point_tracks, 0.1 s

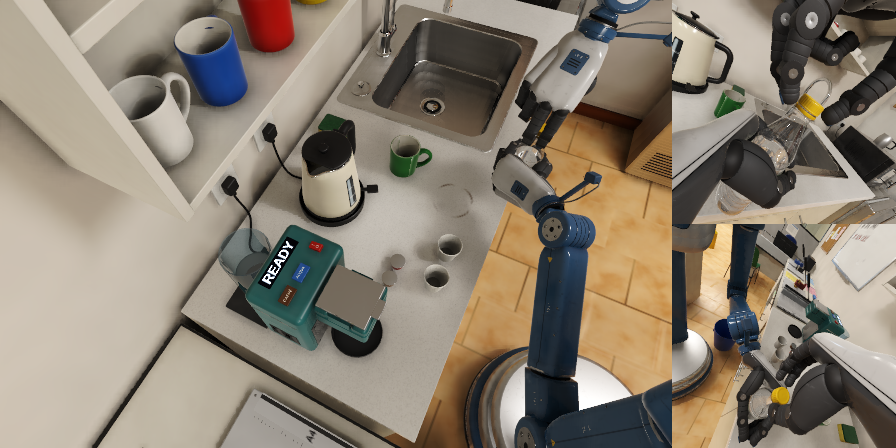R 453 -204 893, 7 44 90, -67 69 -28, 41, tips 22 35 177, 33 97 178, 9 97 178, -14 57 94, -30 56 85. L 480 -191 1039, 45 -59 67, 89 39 -25, 1, tips 22 -48 173, 30 -72 176, 6 -70 174, -17 -70 171, -39 -90 154. Camera 979, -5 -47 -88
0: (568.1, 88.2, 0.785)
1: (551.5, 119.9, 0.902)
2: (536.6, 137.6, 0.884)
3: (0.022, 0.035, 0.177)
4: (0.033, 0.097, 0.178)
5: (0.009, 0.097, 0.178)
6: (-0.014, 0.057, 0.094)
7: (-0.030, 0.056, 0.085)
10: (518.6, 171.1, 0.958)
11: (530.0, 148.5, 1.036)
12: (521.5, 145.7, 1.041)
13: (0.022, -0.048, 0.173)
14: (0.030, -0.072, 0.176)
15: (0.006, -0.070, 0.174)
16: (-0.017, -0.070, 0.171)
17: (-0.039, -0.090, 0.154)

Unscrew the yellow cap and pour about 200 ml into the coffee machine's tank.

0: (568.6, 88.0, 0.787)
1: (550.8, 120.8, 0.902)
2: (537.8, 136.2, 0.887)
3: (0.022, 0.039, 0.177)
4: (0.033, 0.092, 0.178)
5: (0.009, 0.092, 0.178)
7: (-0.030, 0.056, 0.084)
10: (519.4, 170.5, 0.957)
11: (530.3, 148.2, 1.036)
12: (522.4, 145.5, 1.041)
13: (0.025, -0.068, 0.168)
14: (0.028, -0.063, 0.173)
16: (-0.017, -0.069, 0.170)
17: (-0.039, -0.088, 0.154)
